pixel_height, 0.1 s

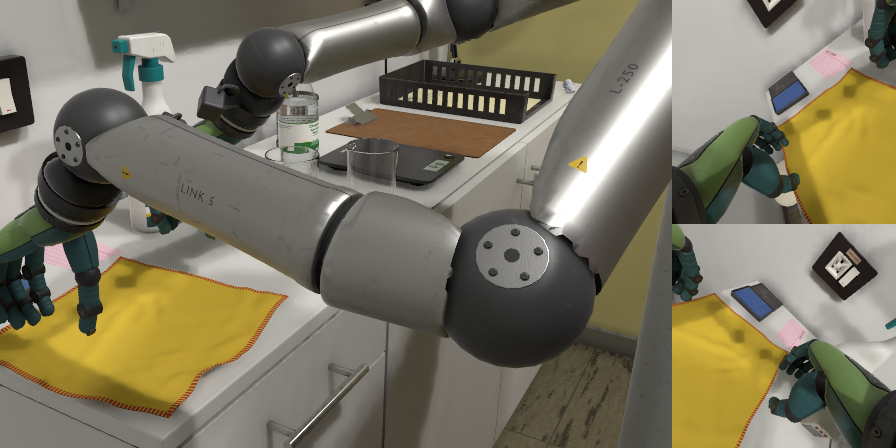R -172 350 825, 0 100 -3, -94 1 34, 44, tips 15 18 124, 21 76 126, 4 77 125, -12 77 122, -27 79 109. L -258 360 631, 3 100 2, 88 -1 -47, 44, tips 15 -17 125, 21 -76 126, 4 -77 126, -13 -78 122, -28 -79 109. Camera 424, 0 39 92, 100 -1 0

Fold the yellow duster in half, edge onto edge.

R181235062500500501501t500500500i500500500m500500500r500500500l500500500 L062312064500500500501t500501500i500500500m500500500r500500500l500500500
